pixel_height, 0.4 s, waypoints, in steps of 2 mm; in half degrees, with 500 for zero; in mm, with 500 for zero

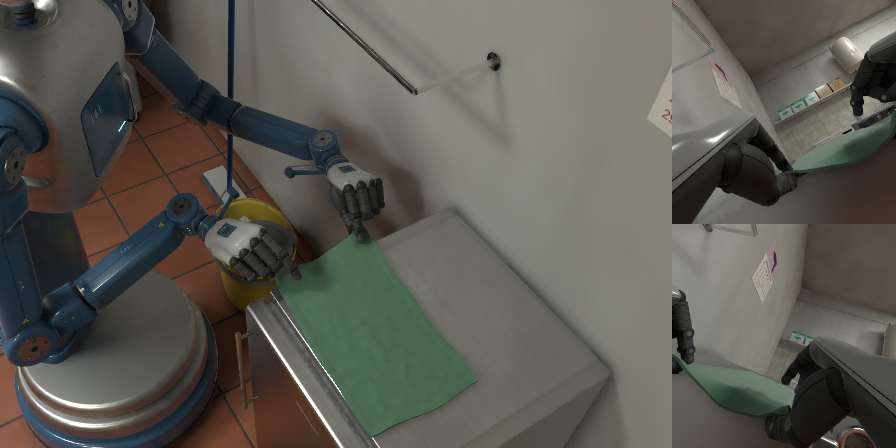R -51 1301 991, 73 57 -39, 36 -80 -48, 37, tips 22 26 177, 22 107 178, 9 61 106, -14 57 94, -30 56 85. L 114 1310 1117, 27 55 -79, -30 83 47, 0, tips 23 -53 177, 24 -73 178, 9 -64 89, -15 -61 79, -31 -59 73. Camera 2176, 3 75 66, 100 -4 0

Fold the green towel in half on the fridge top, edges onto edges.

R284267445501500501499t500500500i500500500m500500500r500500499l500500500 L359235433501500499500t502471489i506530486m500500500r500500500l501500500
